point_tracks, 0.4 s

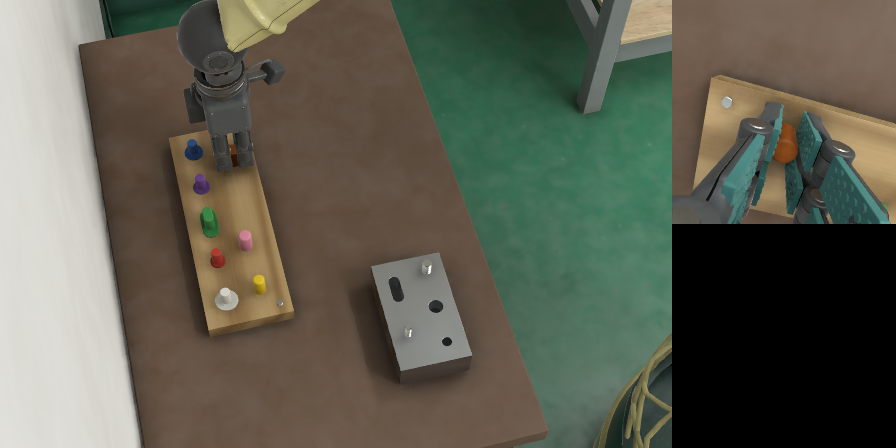R -141 -99 1522, 2 53 85, 22 82 -52, 15. Camera 2097, -2 -53 -85
0: (222.4, 94.4, 1.420)
1: (229.4, 140.0, 1.531)
2: (233.9, 160.1, 1.512)

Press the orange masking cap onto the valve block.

0: (221.5, 90.8, 1.415)
1: (229.5, 141.1, 1.522)
2: (232.1, 152.7, 1.511)
